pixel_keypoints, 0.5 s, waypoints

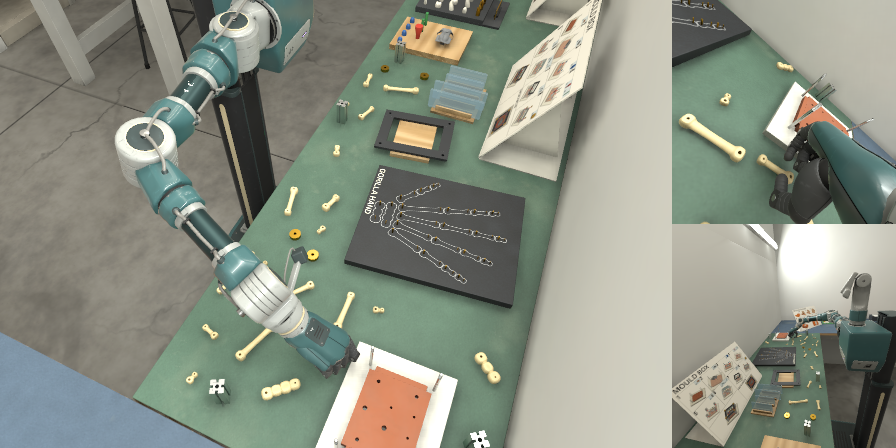R -13 243 888, 1 60 80, 93 29 -22, 9, tips 18 30 106, 18 65 107, 6 43 74, -10 40 66, -21 39 59. Base. Camera 877, -1 -60 -80

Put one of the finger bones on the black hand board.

R493661524486696522502706520t500500500i500499500m500501501r500500500l499500500 B500500500
